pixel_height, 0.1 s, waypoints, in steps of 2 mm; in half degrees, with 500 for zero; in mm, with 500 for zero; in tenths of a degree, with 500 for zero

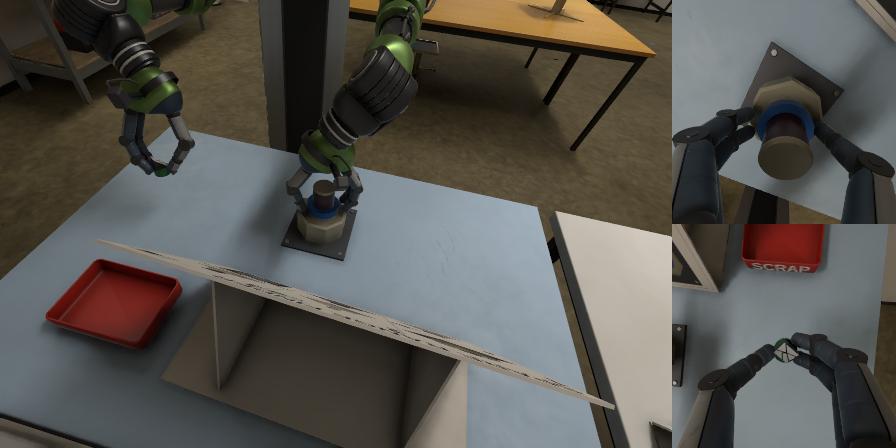R -271 374 444, -2 92 -39, -100 0 6, 17, tips 0 -18 145, 12 16 146, -12 16 146. L 15 424 425, 1 100 1, -98 2 -20, 64, tips 0 41 145, 12 -40 147, -12 -40 146. Base. Camera 1316, 7 75 66, 100 -9 0

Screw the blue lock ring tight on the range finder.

R160164471500500500485t500511497i500490497m500491496 L322202446498415500501t500501500i500500500m500499500 B500500500
